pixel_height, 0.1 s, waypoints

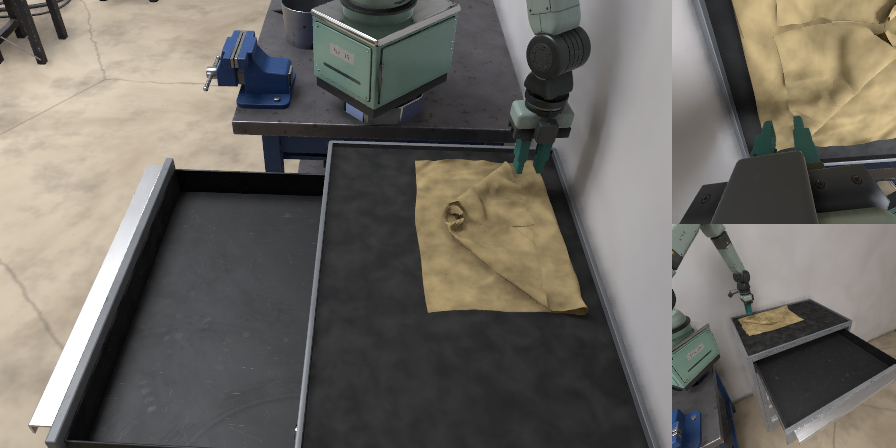R 351 686 890, 0 100 0, -100 0 -4, 26. Camera 850, 0 68 73, 100 0 0

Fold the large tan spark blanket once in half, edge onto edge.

R526169167500490500495
